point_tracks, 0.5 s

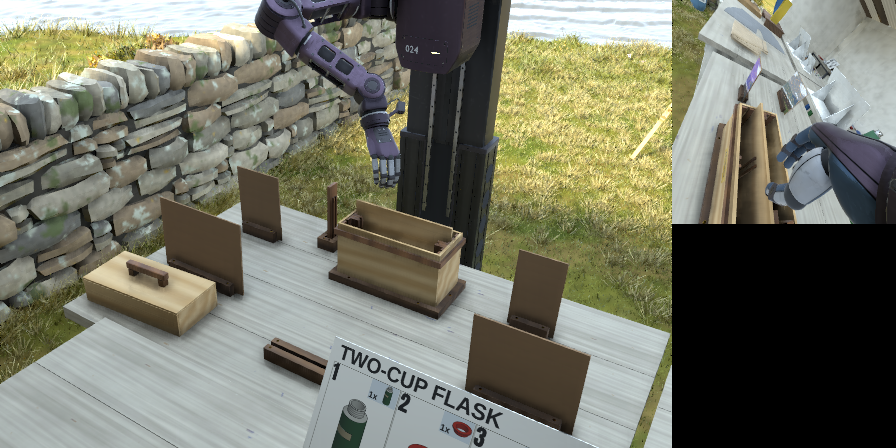R 115 -100 1505, -1 87 49, 32 47 -82, 27, tips 13 19 104, 17 59 105, 3 59 106, -10 59 102, -23 61 92. Base. Camera 893, 1 -87 -49
0: (389.1, 127.7, 1.446)
1: (382.4, 173.8, 1.524)
2: (390.6, 182.6, 1.486)
3: (0.013, 0.019, 0.104)
4: (0.017, 0.059, 0.105)
5: (0.003, 0.059, 0.106)
6: (-0.010, 0.059, 0.102)
7: (-0.023, 0.061, 0.092)
base: (0.000, 0.000, 0.000)

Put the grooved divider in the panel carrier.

0: (385.5, 127.2, 1.448)
1: (379.4, 173.4, 1.526)
2: (387.4, 182.0, 1.488)
6: (-0.011, 0.059, 0.103)
base: (0.015, -0.098, -0.002)
